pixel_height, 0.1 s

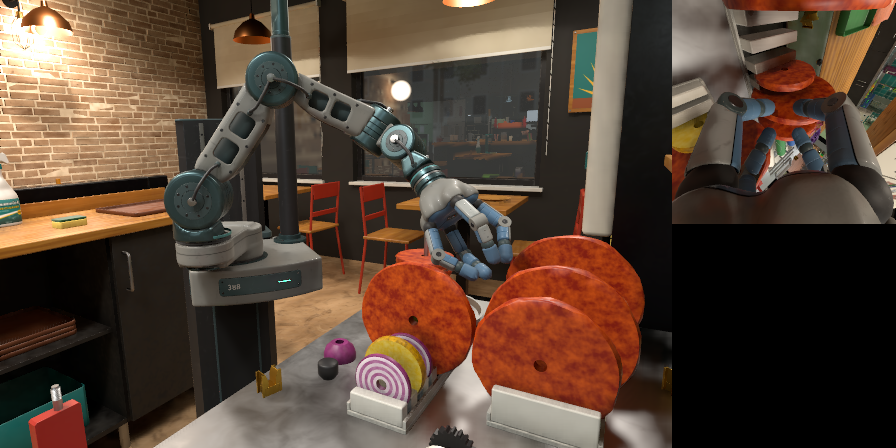R 234 198 684, 42 68 -60, -7 -63 -77, 40, tips 0 -30 157, 30 0 157, 0 30 157, -30 0 157. Base. Camera 382, 0 19 98, 100 3 0

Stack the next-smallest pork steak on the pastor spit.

R489265180498501500499t500500500i500500500m500500500r501500500 B500500500
